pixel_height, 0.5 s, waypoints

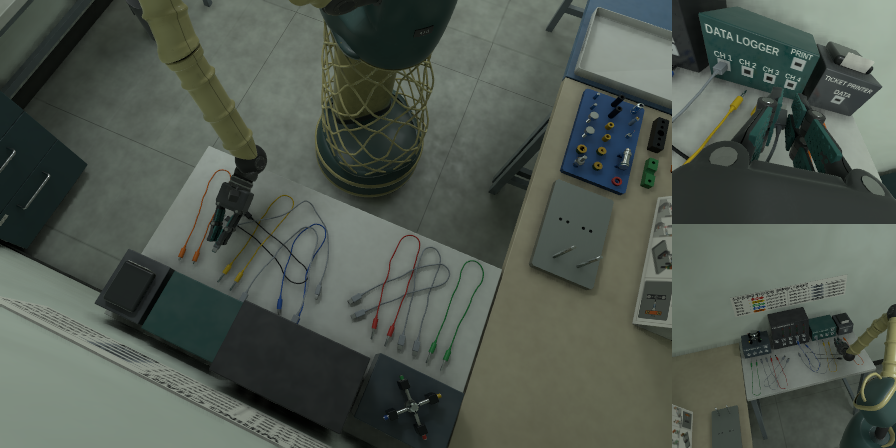R -300 1092 335, -38 33 -86, -91 0 41, 15. Base. Camera 1175, 2 95 32, 100 -2 0

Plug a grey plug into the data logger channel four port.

R206252068500500499492 B500500500
